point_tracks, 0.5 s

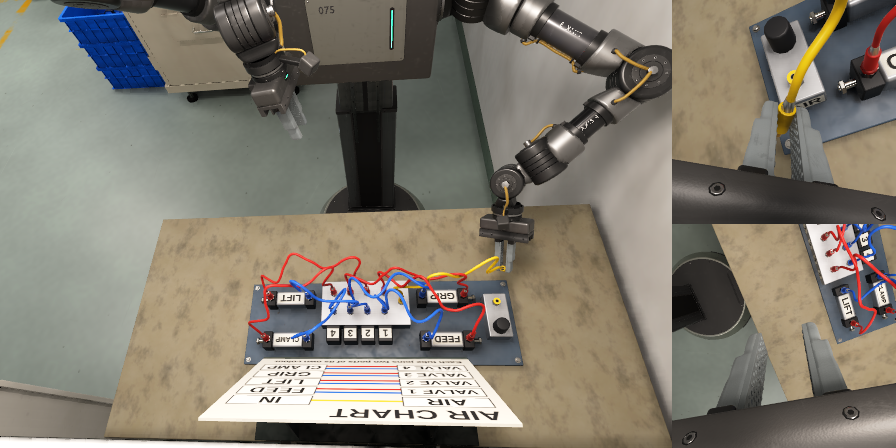R -74 -188 755, 31 57 76, -17 82 -55, 30. L 409 102 956, 6 96 27, -75 -13 65, 12. Base. Camera 1048, -11 -49 -87
0: (269.5, 71.0, 0.664)
1: (299.4, 116.5, 0.769)
2: (293.6, 134.2, 0.741)
10: (505.8, 217.3, 0.923)
11: (496.5, 263.6, 0.966)
12: (510.0, 266.3, 0.945)
base: (0.000, 0.000, 0.000)

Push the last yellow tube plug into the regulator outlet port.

0: (269.5, 71.2, 0.664)
1: (299.4, 116.6, 0.769)
2: (293.6, 134.4, 0.741)
10: (498.7, 216.3, 0.955)
11: (495.9, 265.8, 0.955)
12: (504.7, 265.7, 0.951)
